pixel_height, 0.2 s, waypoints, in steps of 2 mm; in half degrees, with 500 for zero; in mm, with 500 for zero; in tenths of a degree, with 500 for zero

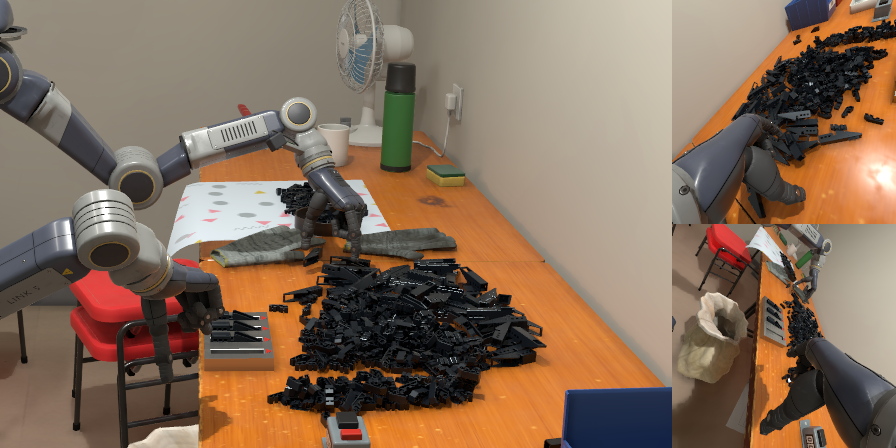R -159 533 1236, 25 97 6, 29 -14 95, 72, tips 15 -12 123, 16 105 124, 6 43 74, -9 40 67, -21 39 59. L 17 567 1766, -10 98 -17, -85 0 53, 58, tips 15 3 124, 15 -96 125, 6 -43 74, -10 -40 66, -21 -39 59. Base. Camera 1377, 1 28 96, 100 -4 0

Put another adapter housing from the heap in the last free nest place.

R186348422500500500501t500500500i500500500m500500500r500500500l500500500 L341242403497484502500t500500500i500499500m500500500r500500500l500500500 B500500500
